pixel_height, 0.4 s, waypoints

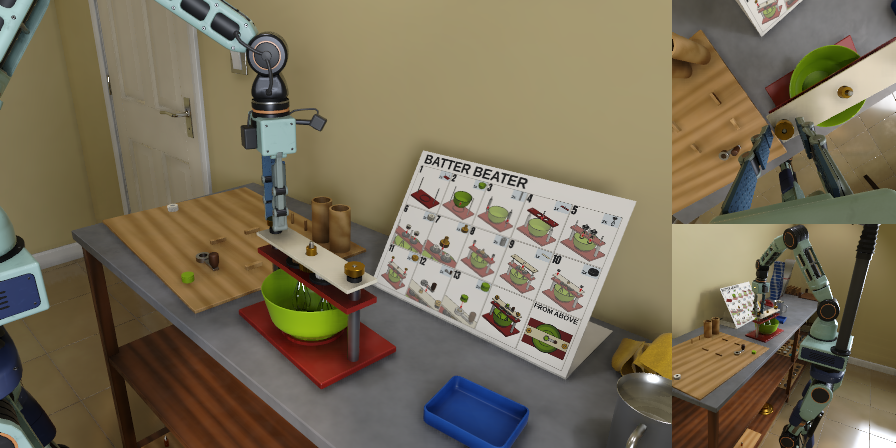R -111 362 904, 0 100 0, 37 0 -93, 43. Base. Camera 559, 0 39 92, 100 0 0

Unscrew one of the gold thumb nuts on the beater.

R274213197500500500460 B500500500
